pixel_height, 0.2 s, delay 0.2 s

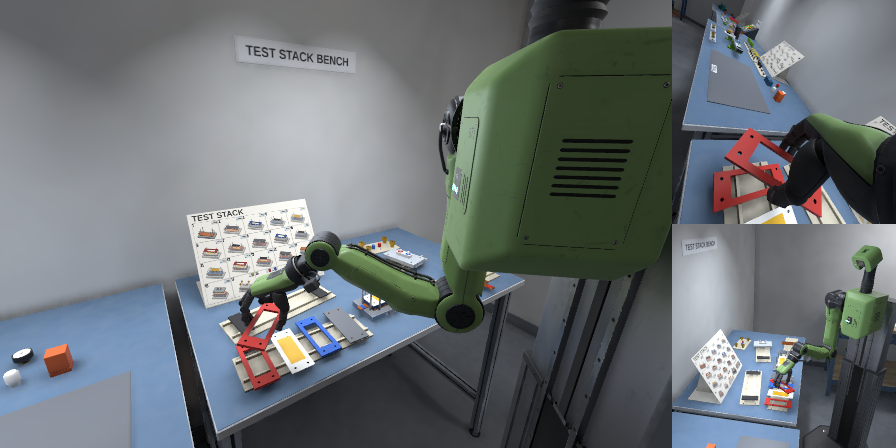R -158 430 577, -15 99 2, -98 -16 13, 53, tips 15 13 124, 24 81 126, 6 81 125, -10 42 56. Base. Camera 559, 0 32 95, 100 -1 0

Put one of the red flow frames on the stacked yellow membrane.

R263320130500500500485t500514499i500493500m499492498r500500500 B500500358
